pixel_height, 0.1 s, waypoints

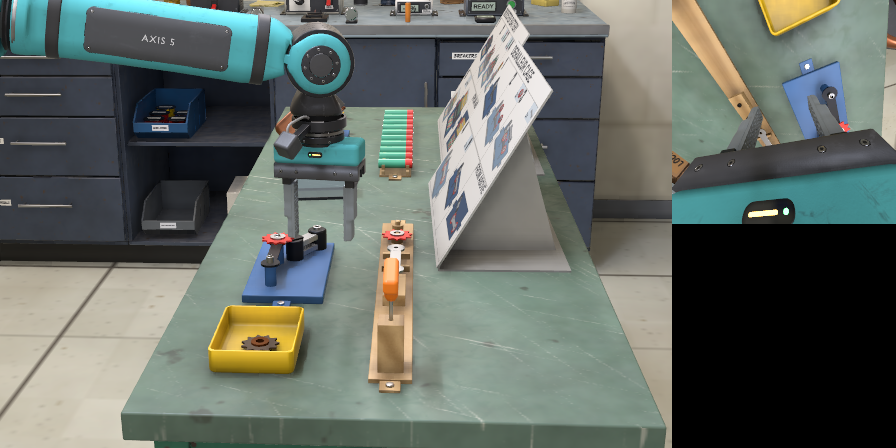R -25 451 1283, 0 100 -1, -97 0 23, 64. Camera 556, 0 33 94, 100 1 0

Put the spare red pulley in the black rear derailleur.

R353207106501501500500
